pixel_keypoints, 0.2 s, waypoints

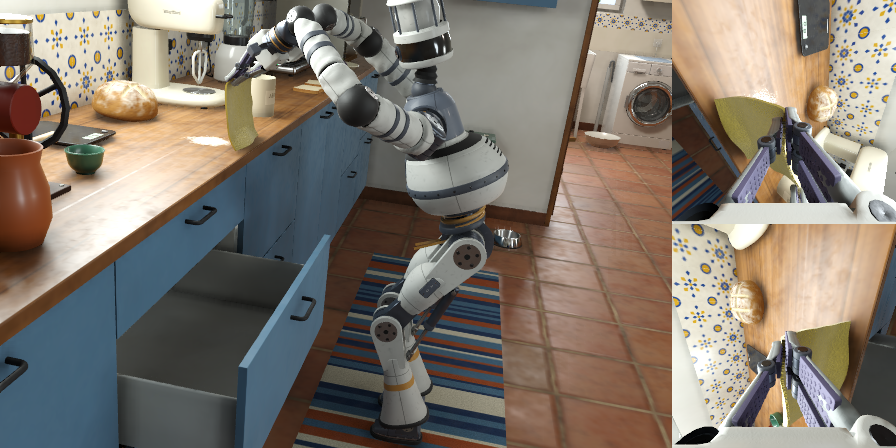R -211 -418 1821, -78 51 36, 59 80 15, 3. L -247 -361 1663, -72 46 52, -53 -84 0, 3. Camera 1363, 9 -93 -35

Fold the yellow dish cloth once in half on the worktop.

R442245509407279509410285508 L418256509385292509388299509
